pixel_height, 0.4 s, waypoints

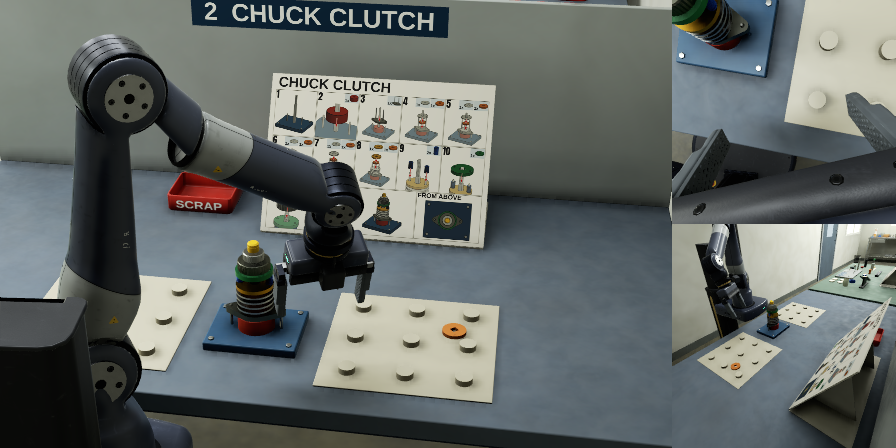R -26 870 1394, -9 94 34, 96 -1 28, 110. Base. Camera 1012, 0 47 88, 100 0 0

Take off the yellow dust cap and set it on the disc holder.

R277312085531468514500 B500500500
